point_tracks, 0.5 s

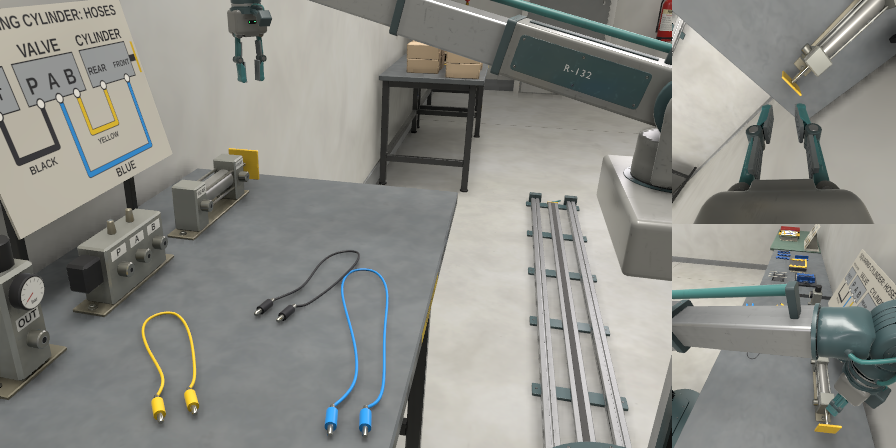R -185 -326 1342, 2 93 37, -85 21 -49, 28. Camera 490, 0 -92 -39
0: (245.9, 15.2, 1.297)
1: (259.8, 72.4, 1.353)
2: (239.5, 74.4, 1.330)

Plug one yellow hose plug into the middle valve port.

0: (236.9, 38.0, 1.193)
1: (253.6, 99.6, 1.241)
2: (230.7, 101.9, 1.219)
